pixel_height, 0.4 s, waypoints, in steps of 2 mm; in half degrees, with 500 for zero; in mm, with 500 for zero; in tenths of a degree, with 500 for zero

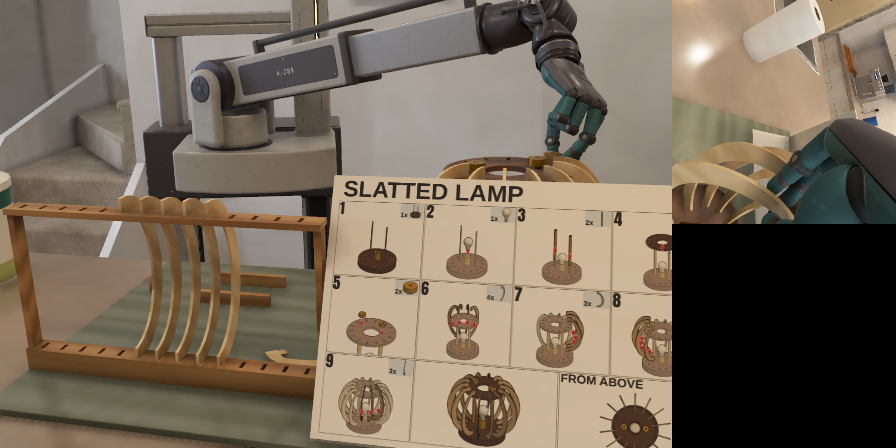R 323 246 1077, -37 90 -22, 53 1 -85, 14, tips 15 33 122, 24 62 123, 6 62 123, -8 31 77, -18 32 70. Base. Camera 1412, -1 30 95, 100 3 0

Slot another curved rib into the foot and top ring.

R560152583500500500499t500500500i500500500m500500500r500500501l500500500 B500500500
